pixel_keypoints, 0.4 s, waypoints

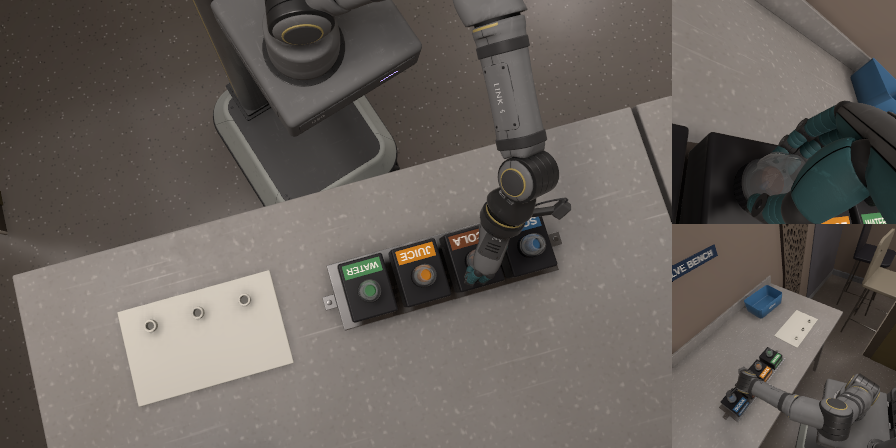R 239 61 1006, 0 13 99, -36 93 -12, 29, tips 15 17 104, 18 59 105, 3 58 105. Base. Camera 1094, 0 -14 -99

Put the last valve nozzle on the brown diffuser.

R660543502650546500631558504t498511498i500491498m501495499 B500500500
